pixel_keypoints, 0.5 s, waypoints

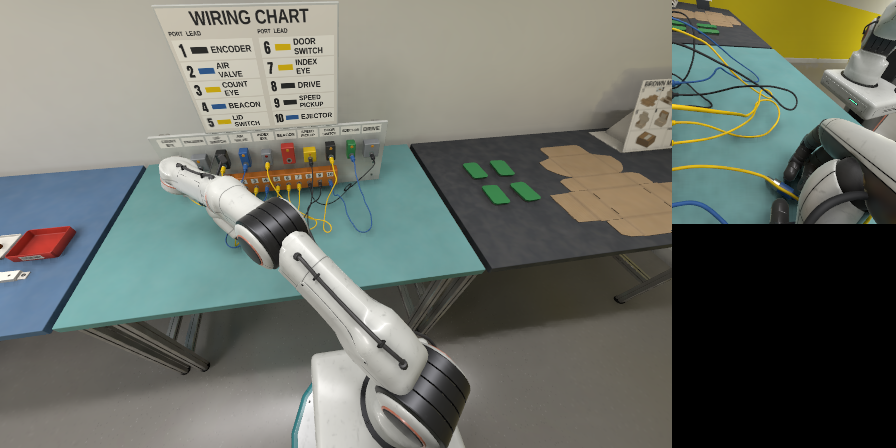R -257 9 856, 16 36 92, 82 48 -32, 14, tips 25 41 154, 24 92 156, 9 61 106, -14 57 94, -30 56 85. Base. Head -8 49. Camera 1503, 0 -66 -75

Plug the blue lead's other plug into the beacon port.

R409483503423501501428506505t499499501i499500500m500500500r500501499l500500500 B500500500 E505499
